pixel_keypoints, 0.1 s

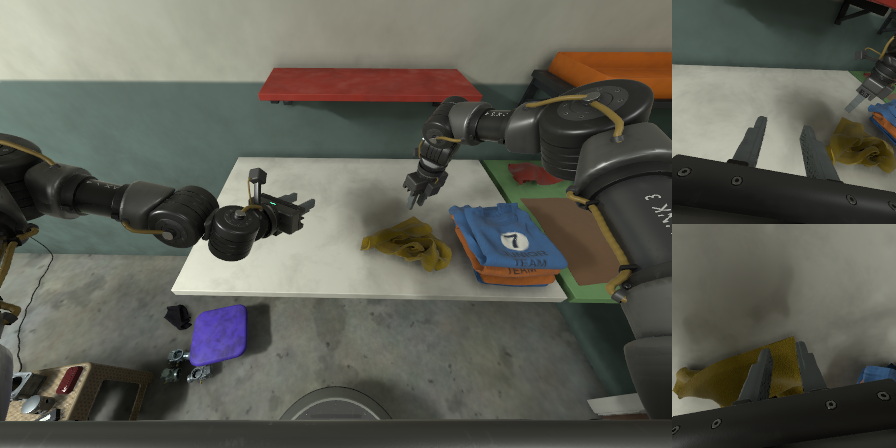R 249 -65 752, -3 60 80, 91 -31 27, 29. L -83 -56 583, 44 -35 83, 89 33 -33, 41. Base. Head 0 49. Camera 1392, 0 -66 -75

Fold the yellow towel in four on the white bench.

R591428508572475505584468508 L427491508473471493456459493 B500500500
